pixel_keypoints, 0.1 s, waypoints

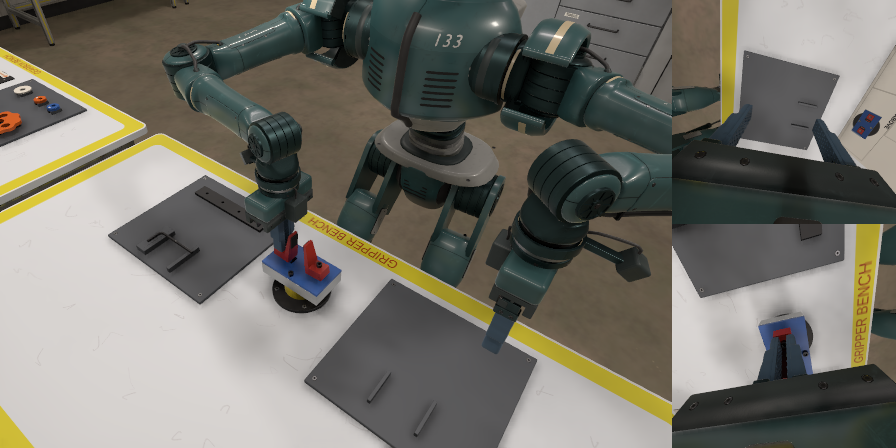R -92 29 781, -2 73 68, 60 -54 60, 9. L 213 114 555, -3 73 68, -59 54 -60, 85. Base. Camera 1459, 3 -73 -68

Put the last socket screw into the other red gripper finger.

R442443500438535493455513506 L702534499 B500500500
